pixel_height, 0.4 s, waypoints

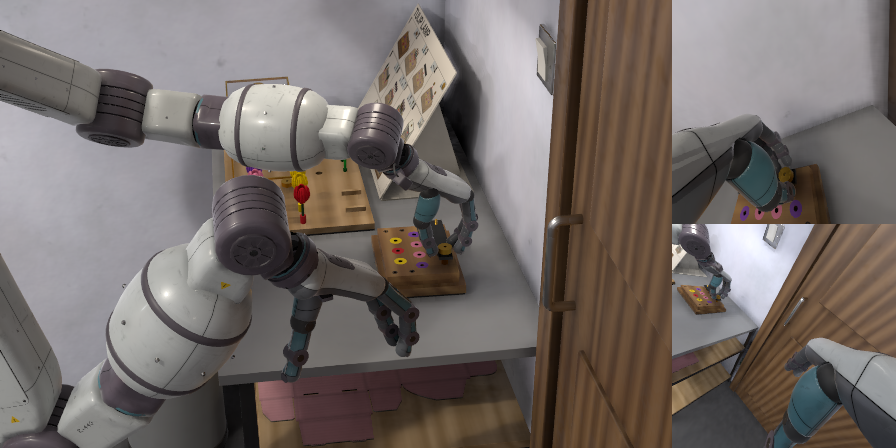R -15 810 1117, 0 100 0, 91 0 42, 119, tips 21 -13 152, 30 130 154, 6 130 155. L 155 988 1676, 1 100 1, -92 1 -39, 24, tips 21 -36 153, 34 -81 155, 9 -80 154. Base. Camera 1068, -2 49 87, 100 3 0

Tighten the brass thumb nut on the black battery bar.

R344352257 L443243079500503500492t501495500i500506500m500505501 B500500500
